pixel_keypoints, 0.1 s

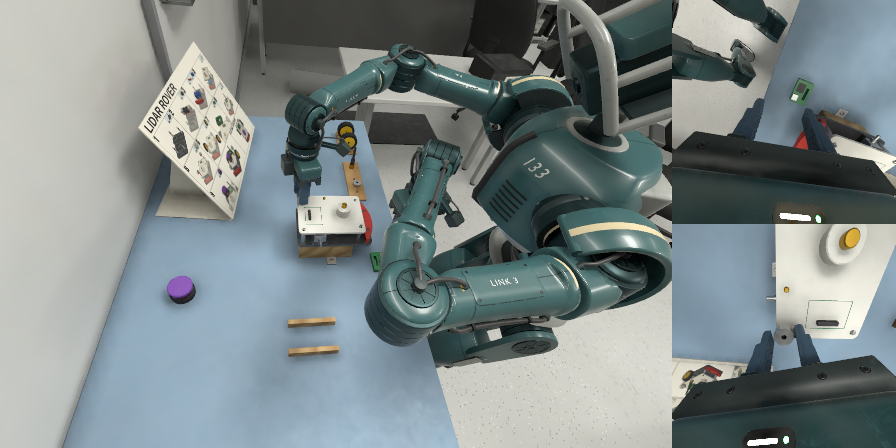R -82 -71 777, -12 65 75, 36 73 -58, 31. L 160 18 746, -12 64 75, -95 14 -28, 54. Base. Camera 675, 12 -65 -75

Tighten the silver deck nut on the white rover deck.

R467393500460443499469465501
